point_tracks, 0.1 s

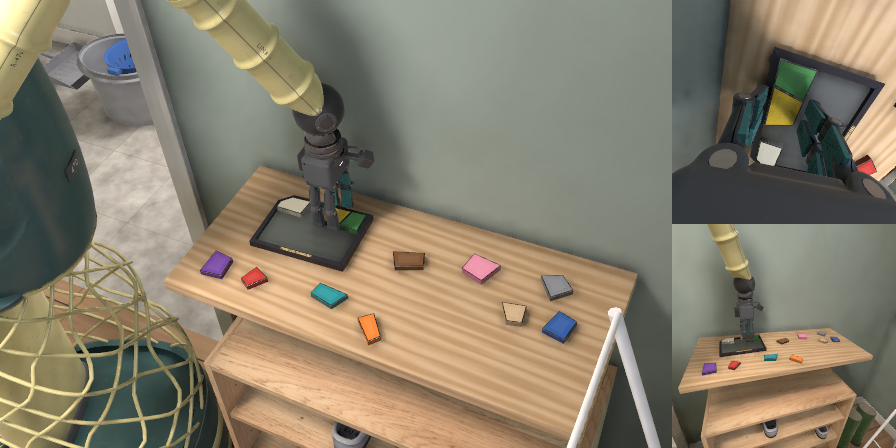R -6 -28 1502, 10 70 71, -43 67 -61, 50. Base. Camera 1076, -10 -70 -71
0: (324.9, 158.7, 1.417)
1: (340.0, 195.4, 1.523)
2: (323.7, 220.5, 1.480)
base: (0.000, 0.000, 0.000)

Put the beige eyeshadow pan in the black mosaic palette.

0: (325.6, 155.2, 1.408)
1: (340.8, 192.3, 1.515)
2: (324.4, 217.4, 1.472)
